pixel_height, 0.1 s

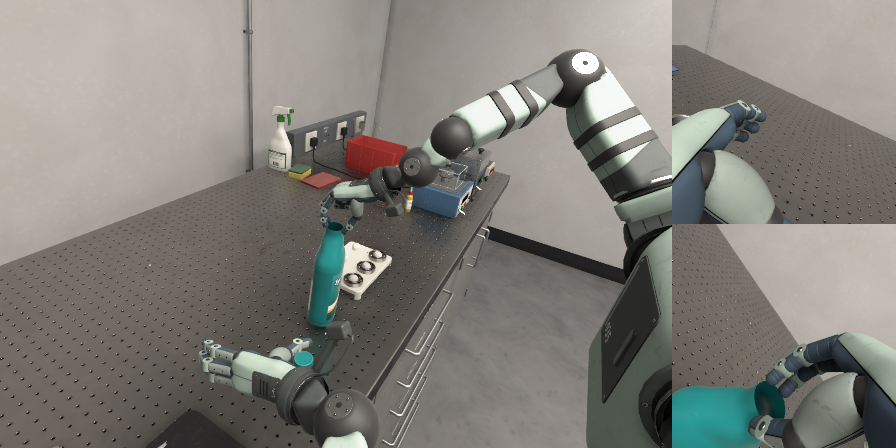R 35 371 674, -22 97 9, -91 -24 34, 26, tips 12 20 104, 21 58 105, 5 59 105, -8 36 47. L -73 428 409, -14 34 93, 99 1 14, 81, tips 12 31 89, 18 -110 89, 3 -111 91, -11 -111 88. Camera 620, 5 48 88, 100 -9 0

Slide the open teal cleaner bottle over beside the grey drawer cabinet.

R347225251500500500485t504531487i497482494m500487495r500500500 L258340192500500500500t500500500m500500500r500500500
